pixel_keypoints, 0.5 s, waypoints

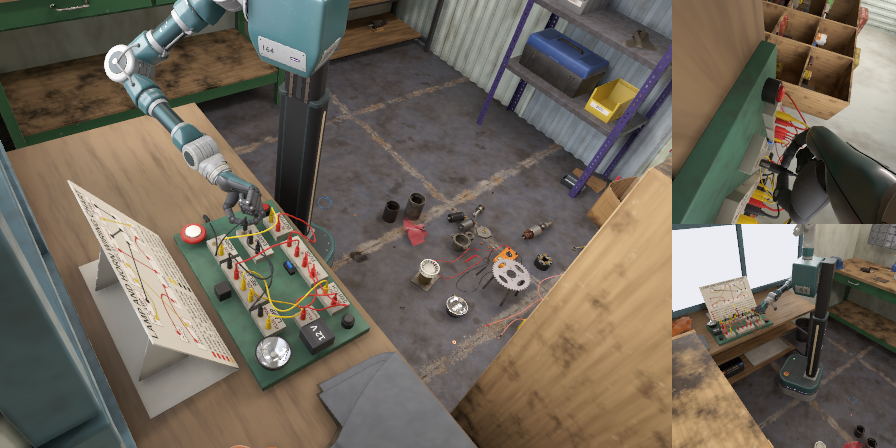R -220 6 1214, 9 95 -31, 99 -5 13, 0, tips 17 35 107, 20 55 107, 7 45 63, -10 43 56, -22 42 51. Base. Camera 1791, 14 -66 -74

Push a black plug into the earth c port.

R408437501404504501415504502t501509495i501493496m500500500r500500500l501499501 B500500500
